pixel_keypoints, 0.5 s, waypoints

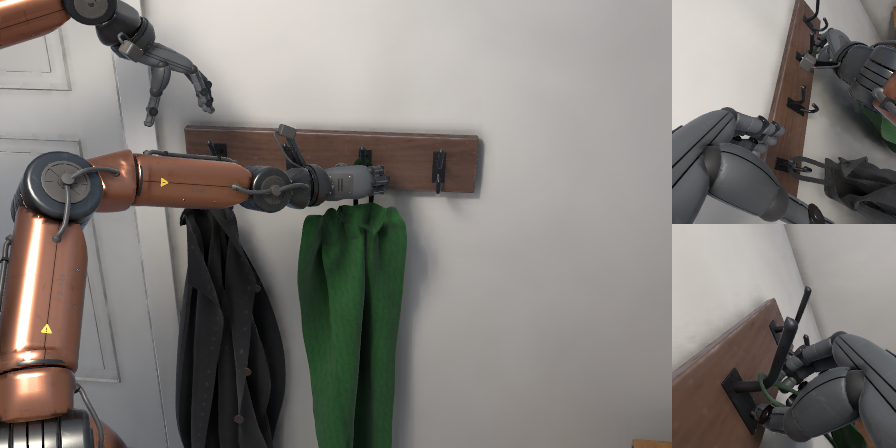R 53 -87 1263, 33 -15 93, 94 7 -33, 21, tips 11 22 104, 17 56 105, 3 56 105, -10 52 102. L -234 -166 1134, 0 89 46, -78 29 -55, 81, tips 13 10 103, 18 -89 104, 3 -89 105, -11 -90 102. Camera 2098, 0 -89 -46

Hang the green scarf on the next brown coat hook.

R506433499517422500543423499t501497500i500503500m500504500r500508500 L336214500
